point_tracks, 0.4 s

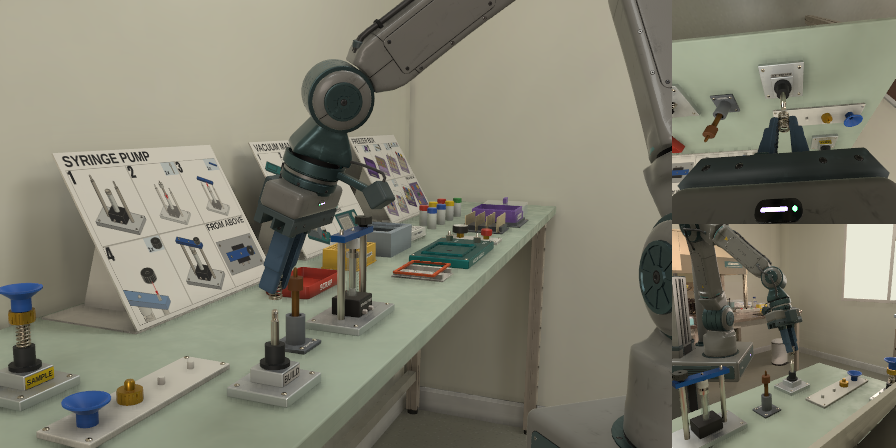R -71 64 812, -32 91 28, -40 13 -90, 15. Camera 318, 1 -99 -15
0: (306.3, 183.0, 0.778)
1: (281.4, 274.9, 0.827)
2: (267.0, 281.1, 0.796)

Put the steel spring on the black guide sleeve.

0: (306.2, 207.4, 0.781)
1: (280.0, 298.2, 0.827)
2: (268.5, 303.8, 0.802)
